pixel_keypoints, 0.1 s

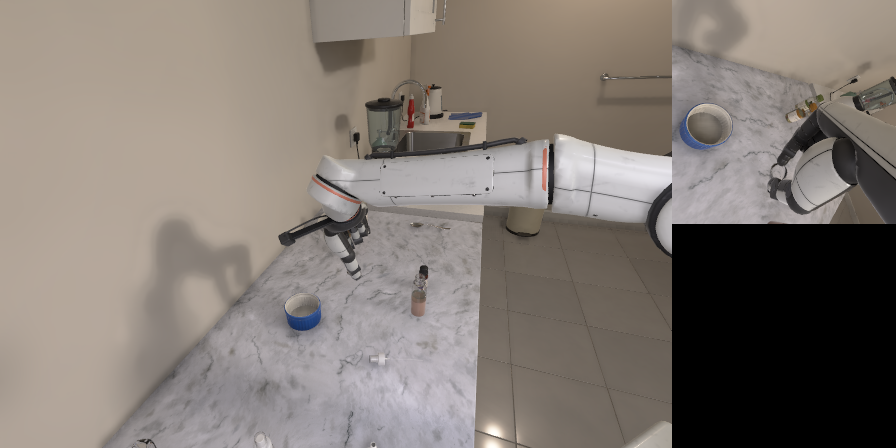R 35 97 764, 34 80 50, -29 -42 86, 11, tips 22 43 176, 22 87 179, 10 64 89, -14 61 79, -31 59 72. Camera 612, -7 -87 -49

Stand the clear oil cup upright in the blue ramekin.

R488503509500572514497565501t501510497i501490497m500500500r500500500l501500501
